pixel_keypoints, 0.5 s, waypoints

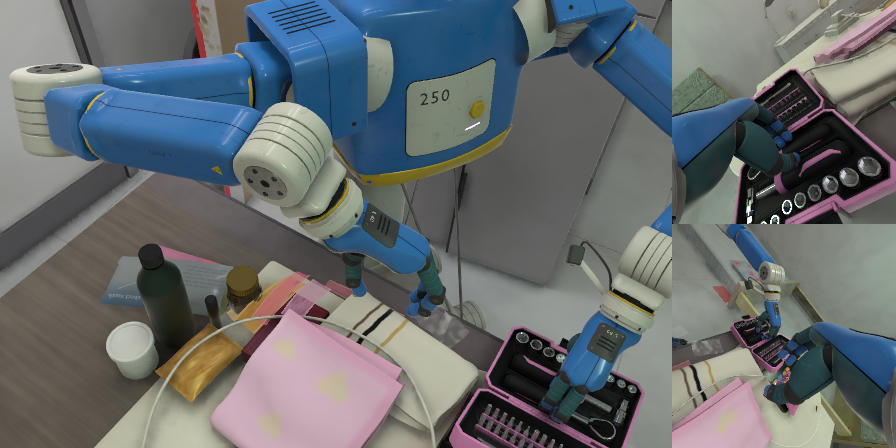R 57 77 718, 0 67 75, 97 19 -17, 47, tips 15 16 124, 22 78 125, 4 78 125. L 292 230 868, -20 69 70, 50 -54 68, 21, tips 16 -28 124, 21 -64 125, 5 -64 125. Base. Camera 837, 0 -66 -75

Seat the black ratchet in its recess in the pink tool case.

R558495500523594499578611500t500500500i500501500m500500500 L756679496719742492713766501t500495500i500505500m500506499 B500500500
